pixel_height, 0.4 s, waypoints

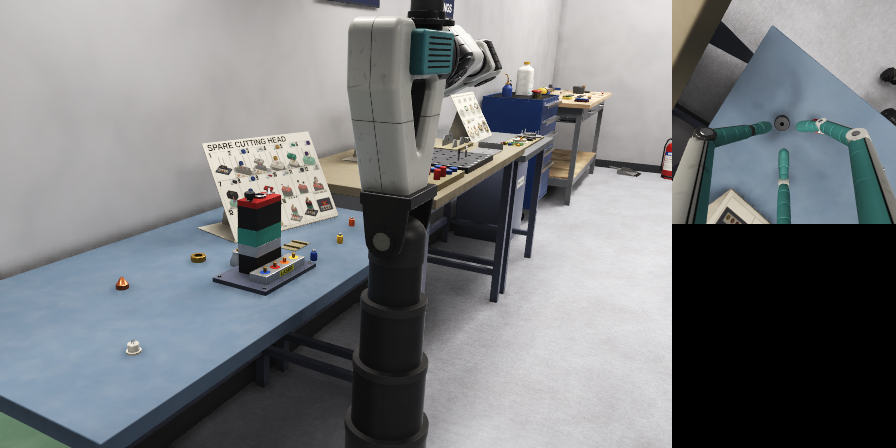R 166 495 1807, 0 100 -1, -39 -1 -92, 39, tips 0 -26 199, 23 13 200, -23 13 200. Base. Camera 548, 1 29 96, 100 -3 0

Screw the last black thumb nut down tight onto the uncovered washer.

R385219016501496500501t500499501i500500500m500500500 B500500500
